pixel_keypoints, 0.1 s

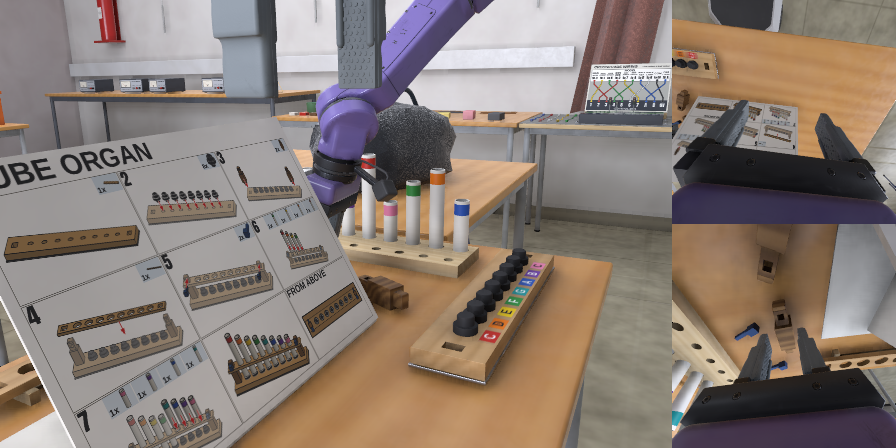R -27 40 871, -20 90 38, -45 25 -86, 38. L -14 -87 327, 3 96 27, -56 24 -80, 94. Base. Camera 330, -2 -96 -27

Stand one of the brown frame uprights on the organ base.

R496438505489539505471555505 L466066500 B500500500
